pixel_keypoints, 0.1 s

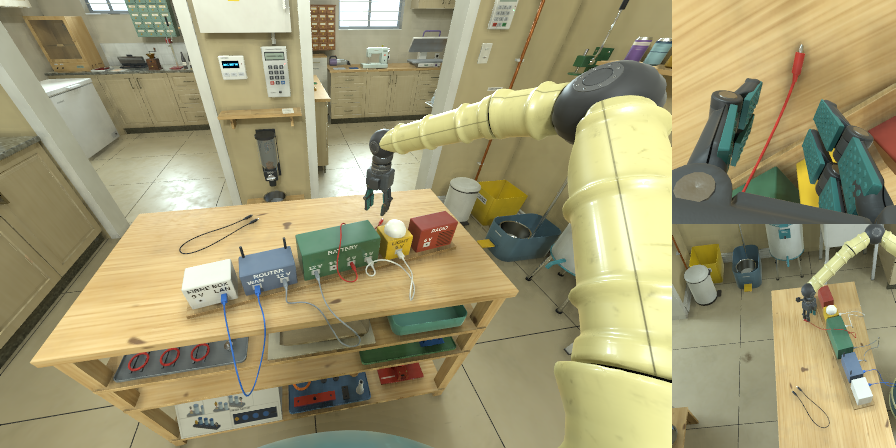R 148 -65 933, 2 77 63, 83 34 -44, 50. Base. Camera 631, 0 -78 -62

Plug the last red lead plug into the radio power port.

R543436513531474512549483513
